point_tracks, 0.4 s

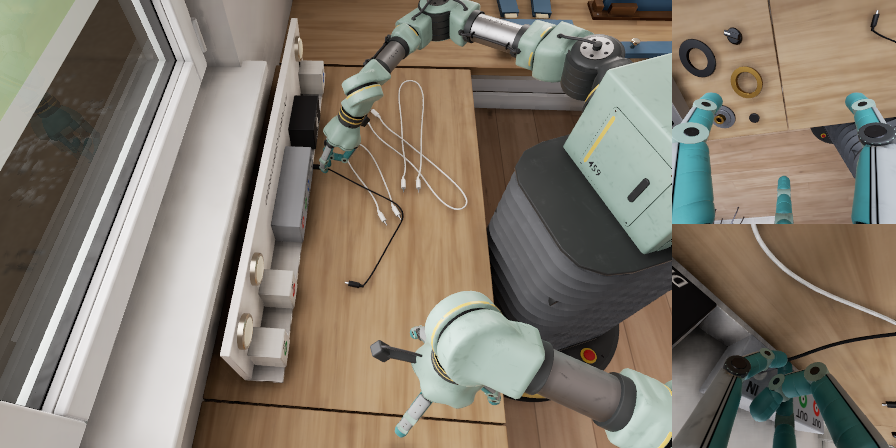R -18 -153 1171, -33 62 72, 34 78 -52, 9, tips 0 -5 143, -18 -10 95, -10 8 149. L 150 238 666, 4 51 86, -29 -82 50, 142, tips 0 82 147, 71 -41 147, -71 -41 147. Base. Camera 1690, -4 -51 -86
0: (343.8, 129.0, 1.085)
1: (326.1, 160.3, 1.178)
2: (329.8, 168.4, 1.163)
3: (0.000, -0.005, 0.143)
4: (-0.018, -0.010, 0.095)
5: (-0.010, 0.008, 0.149)
10: (450.4, 364.3, 0.563)
11: (415.4, 332.6, 0.706)
12: (459.6, 442.0, 0.625)
13: (0.000, 0.082, 0.147)
14: (0.071, -0.041, 0.147)
15: (-0.071, -0.041, 0.147)
base: (0.000, 0.000, 0.000)

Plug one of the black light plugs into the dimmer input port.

0: (341.6, 128.9, 1.085)
1: (324.2, 160.4, 1.178)
2: (327.7, 168.1, 1.163)
3: (0.000, 0.006, 0.135)
4: (-0.018, -0.010, 0.096)
5: (0.001, -0.009, 0.140)
10: (450.6, 364.5, 0.562)
11: (415.5, 332.6, 0.706)
12: (459.7, 442.1, 0.625)
